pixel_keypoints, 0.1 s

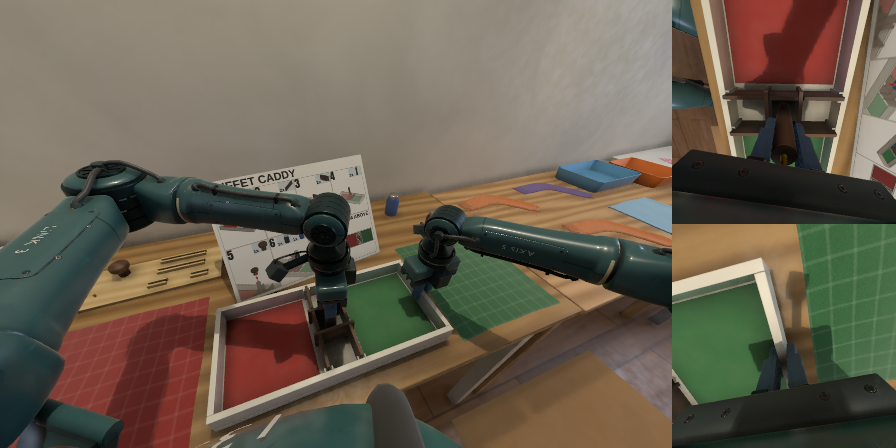R 204 168 543, 0 79 61, 95 -20 25, 10. L -12 159 444, 0 79 61, -11 -61 79, 25. Base. Camera 500, 0 -79 -61

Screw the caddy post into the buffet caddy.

R595550500579603502586600498 L492554496492604493494629504
